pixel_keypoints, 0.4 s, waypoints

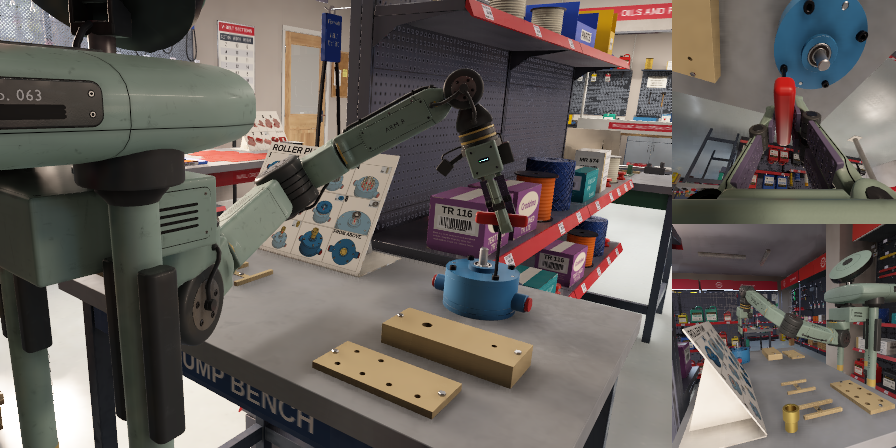R 303 -5 945, 33 94 11, 29 -21 93, 17. Base. Camera 399, 3 -97 -24

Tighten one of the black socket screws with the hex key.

R646400501666497507666494491 B500500500
